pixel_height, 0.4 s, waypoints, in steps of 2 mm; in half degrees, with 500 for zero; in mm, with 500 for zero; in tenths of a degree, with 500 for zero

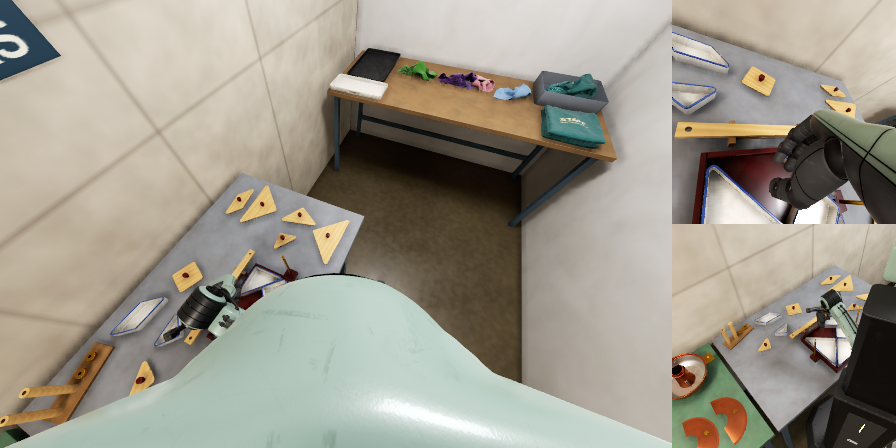R -329 741 160, 10 98 -18, -45 21 87, 20, tips 20 36 149, 31 76 150, 8 76 150, -13 48 80. Base. Camera 1666, 0 84 54, 100 0 0

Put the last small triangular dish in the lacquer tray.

R227306462500496500493t500504500i499498500m500498500r500500499 B500500500
